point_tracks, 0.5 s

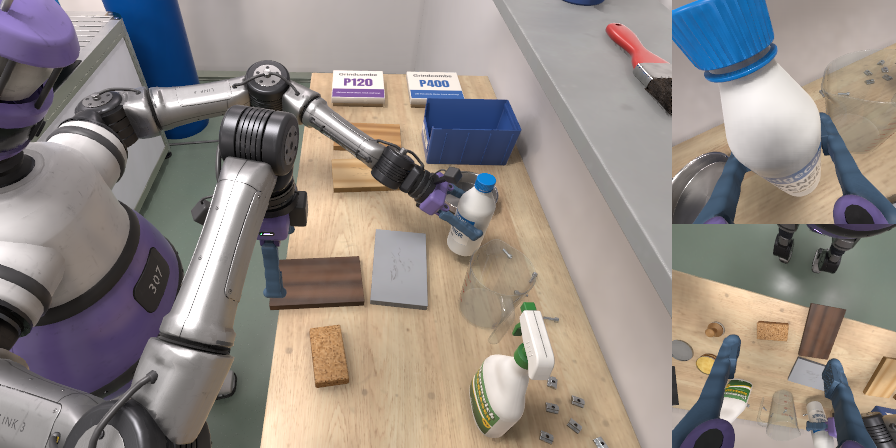R -82 48 605, 0 66 75, 3 -75 66, 100. L 296 -12 878, 86 50 13, -31 71 -63, 74. Camera 779, 0 -66 -75
0: (269.2, 197.7, 0.516)
1: (273.4, 291.2, 0.566)
2: (283.4, 225.1, 0.645)
10: (427.6, 188.6, 0.862)
11: (472.3, 233.4, 0.848)
12: (476.8, 202.4, 0.907)

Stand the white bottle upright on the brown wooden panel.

0: (268.7, 197.6, 0.515)
1: (272.9, 291.1, 0.565)
2: (283.0, 225.1, 0.645)
10: (399.1, 182.1, 0.852)
11: (441.0, 227.8, 0.837)
12: (450.6, 203.8, 0.883)
